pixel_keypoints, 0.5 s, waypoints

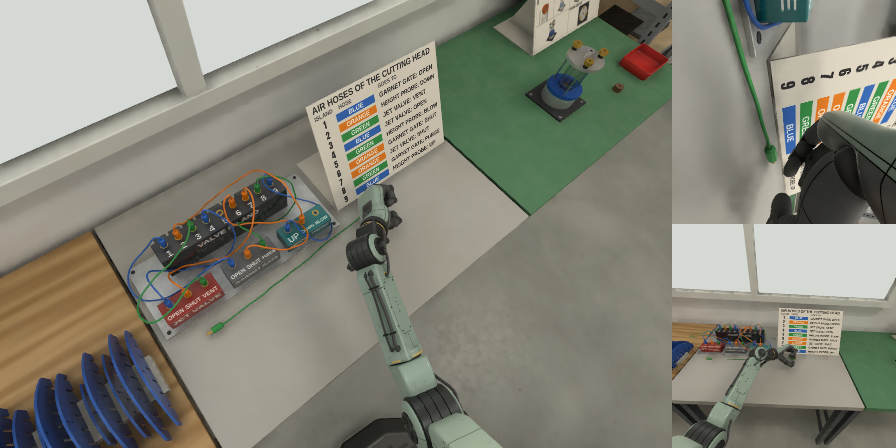R 152 -47 1079, 67 -6 74, -44 -84 32, 11, tips 22 35 129, 23 78 131, 8 52 90, -13 48 80. Base. Camera 948, 7 -47 -88

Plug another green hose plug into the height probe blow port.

R527476504558483501551465504t500500501i500499500m500500499r500500500 B500500500
